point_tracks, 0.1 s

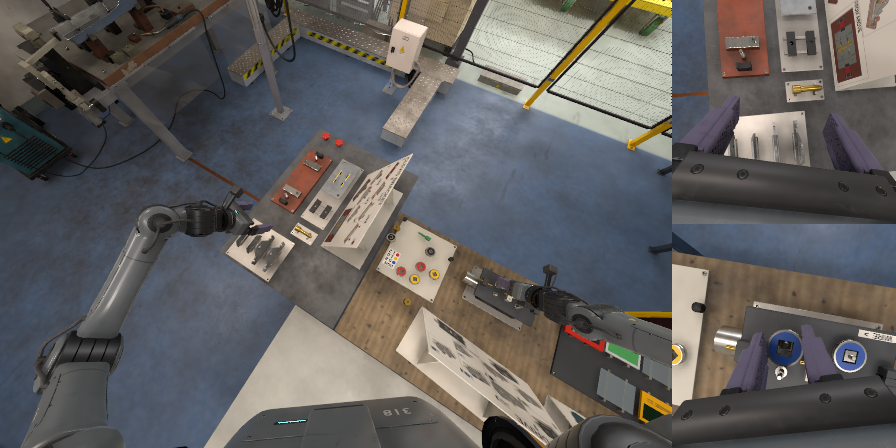R 612 209 797, 8 -5 100, 98 18 -7, 39. L -256 -23 740, 38 -7 92, 69 68 -23, 94. Camera 930, 0 -36 -93
0: (533.9, 294.3, 0.678)
1: (498.4, 280.2, 0.799)
2: (515.5, 283.5, 0.795)
10: (227.5, 217.8, 0.629)
11: (268.1, 227.8, 0.726)
12: (246.9, 204.6, 0.753)

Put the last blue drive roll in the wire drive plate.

0: (531.5, 294.3, 0.686)
1: (498.2, 280.6, 0.807)
2: (512.3, 283.4, 0.803)
10: (227.6, 217.8, 0.629)
11: (268.2, 227.8, 0.727)
12: (246.9, 204.6, 0.753)
